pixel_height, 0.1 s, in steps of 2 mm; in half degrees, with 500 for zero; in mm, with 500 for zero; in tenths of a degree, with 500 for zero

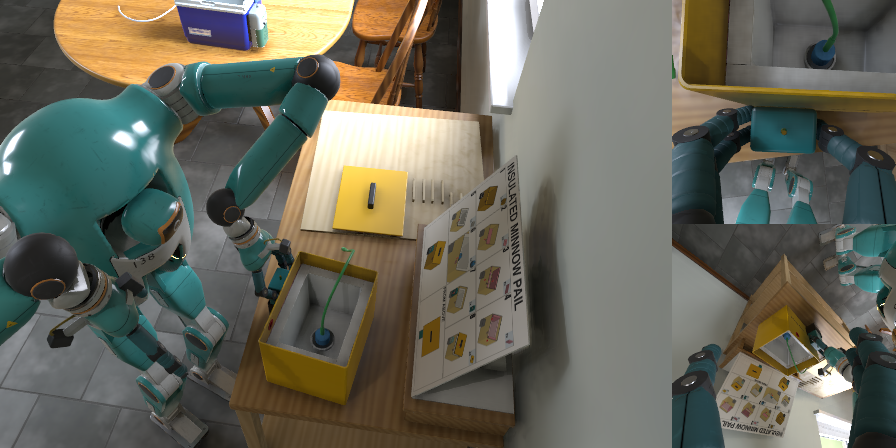R -258 719 395, 25 95 19, -60 0 80, 126, tips 0 -75 146, 12 74 147, -12 74 147. L -114 1007 668, 39 91 -12, -31 0 -95, 52, tips 0 34 145, 12 -35 146, -12 -35 146. Base. Camera 1942, 0 77 64, 100 0 0

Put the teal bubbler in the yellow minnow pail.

R154330612 L280283466500500500485t500479494i500519496m500517497 B500500500
